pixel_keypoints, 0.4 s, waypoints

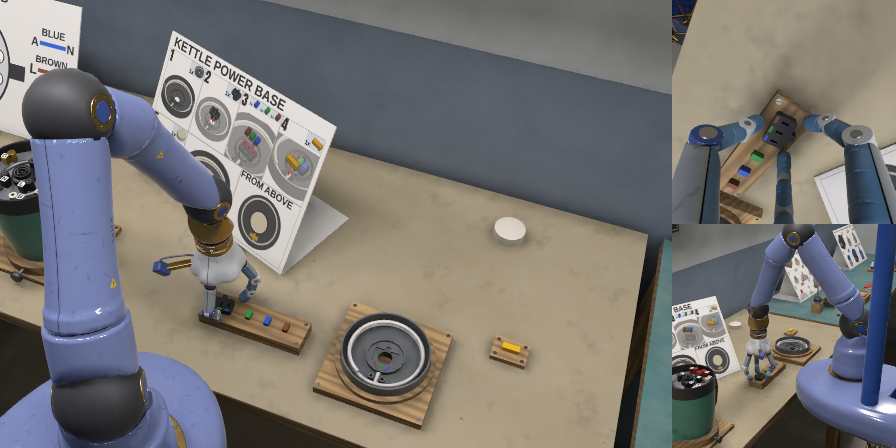R -194 131 1331, -1 67 74, 25 -72 65, 51, tips 0 -33 146, 29 17 146, -29 16 146. Base. Camera 1117, 1 -67 -74

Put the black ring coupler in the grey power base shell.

R381545500384627506393596494t500513500i489494500m511494500
